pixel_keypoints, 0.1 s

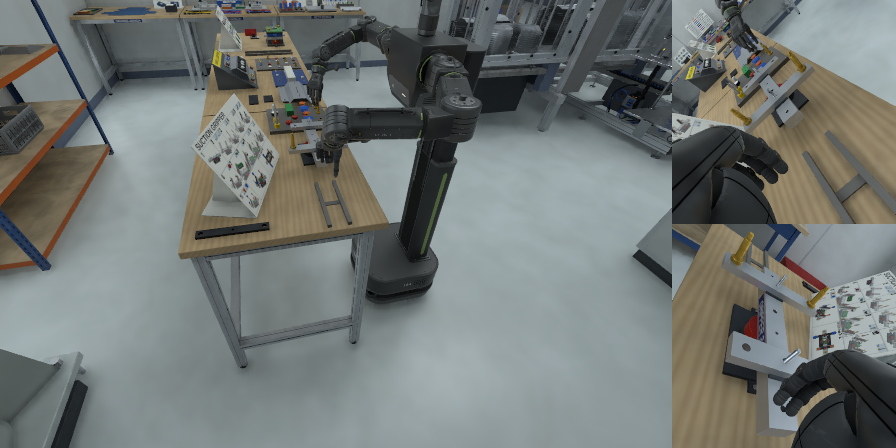R -85 -571 1463, -2 74 67, -29 64 -71, 41, tips 12 12 104, 20 66 105, 5 66 105, -8 34 55, -18 33 50. L -10 -172 934, -2 74 67, 23 66 -72, 64, tips 12 -1 105, 17 -77 105, 4 -77 105, -11 -78 102, -23 -79 90. Base. Camera 1595, 2 -74 -67

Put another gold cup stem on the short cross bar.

R479274539482310537478316538t500500500m500501500r500500500l500500500 Lt500500500i500500500m500500500r500500500l500501501
